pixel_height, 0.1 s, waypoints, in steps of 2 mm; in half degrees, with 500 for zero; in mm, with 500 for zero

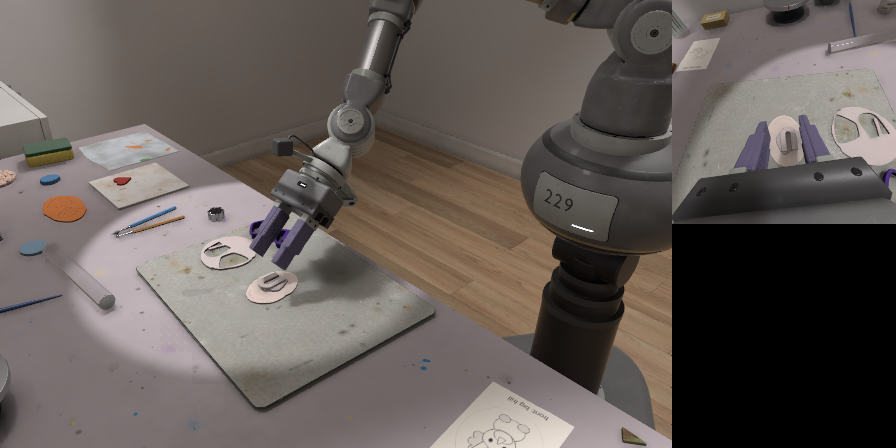R -95 475 736, -54 65 -54, -71 0 71, 41. Camera 1290, 0 50 87, 100 0 0

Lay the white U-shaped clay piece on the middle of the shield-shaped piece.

R288209435500500500538
